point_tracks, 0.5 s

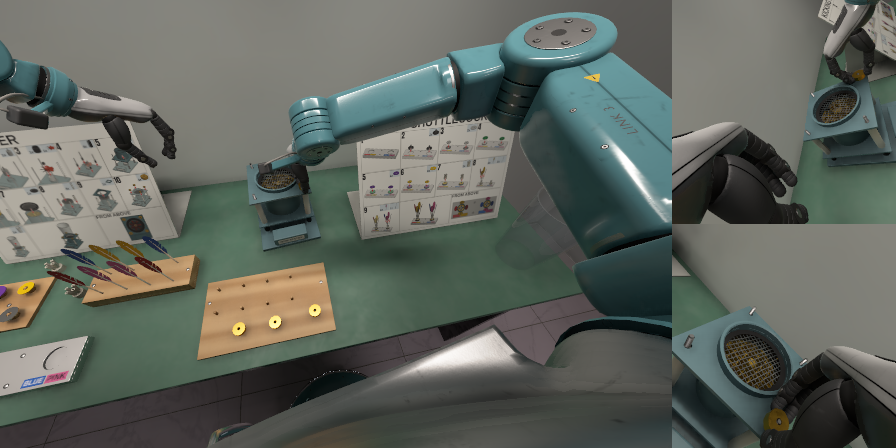R -81 -97 545, 0 61 80, -32 -75 57, 17, tips 14 29 124, 21 62 125, 4 60 125. L -357 -137 453, 0 60 80, -57 66 -50, 19, tips 15 -30 125, 21 -64 126, 4 -64 125. Base. Head -19 53. Camera 530, 0 -60 -80
0: (295.0, 138.3, 0.449)
1: (303.6, 188.2, 0.534)
2: (300.0, 178.1, 0.555)
3: (0.014, 0.029, 0.124)
4: (0.021, 0.062, 0.125)
5: (0.004, 0.060, 0.125)
10: (111.0, 91.6, 0.357)
11: (148.6, 160.3, 0.443)
12: (167.4, 150.4, 0.462)
13: (0.015, -0.030, 0.125)
14: (0.021, -0.064, 0.126)
15: (0.004, -0.064, 0.125)
base: (0.000, 0.000, 0.000)
head: (-0.331, 0.921)

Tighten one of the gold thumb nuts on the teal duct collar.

0: (293.8, 138.4, 0.449)
1: (299.5, 186.2, 0.538)
2: (302.7, 180.0, 0.551)
3: (0.017, 0.042, 0.121)
4: (0.021, 0.054, 0.123)
5: (0.004, 0.054, 0.123)
10: (110.5, 91.5, 0.357)
11: (148.4, 160.3, 0.443)
12: (167.2, 150.3, 0.462)
14: (0.021, -0.065, 0.126)
head: (-0.329, 0.921)
